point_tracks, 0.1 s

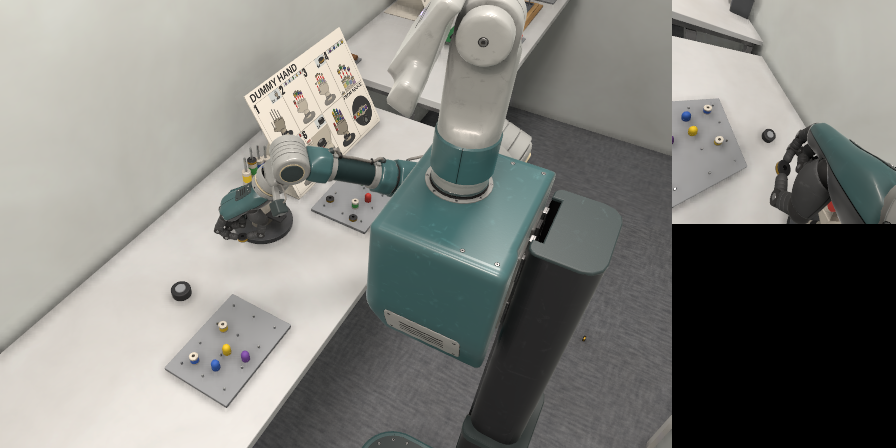R -192 31 1197, -1 70 71, -100 2 -4, 7, tips 18 31 106, 18 62 108, 6 44 64, -10 42 57, -22 41 52. Base. Camera 1809, 0 -70 -71
0: (235.6, 195.2, 1.111)
1: (248.6, 237.9, 1.197)
2: (235.3, 238.2, 1.196)
3: (0.018, 0.031, 0.106)
4: (0.018, 0.062, 0.108)
5: (0.006, 0.044, 0.064)
6: (-0.010, 0.042, 0.057)
7: (-0.022, 0.041, 0.052)
base: (0.000, 0.000, 0.000)

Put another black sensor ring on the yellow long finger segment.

0: (236.0, 173.7, 1.120)
1: (246.9, 217.5, 1.206)
2: (237.2, 217.7, 1.205)
3: (0.017, 0.032, 0.105)
4: (0.019, 0.057, 0.106)
7: (-0.021, 0.041, 0.053)
